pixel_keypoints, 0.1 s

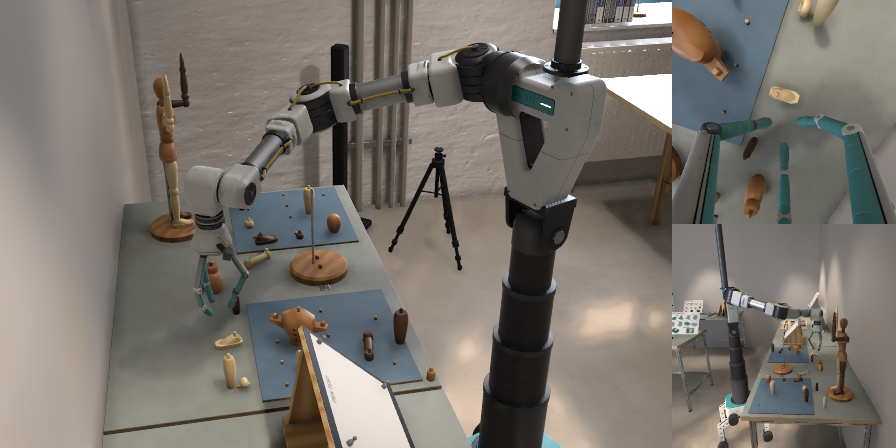R -263 178 1742, 0 88 48, -100 3 -4, 43, tips 0 -28 199, 24 14 200, -24 14 200. Base. Camera 1050, 0 -88 -47

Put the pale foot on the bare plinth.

R377548501398616501366618501t500500500i501500500m500500500 B493545500
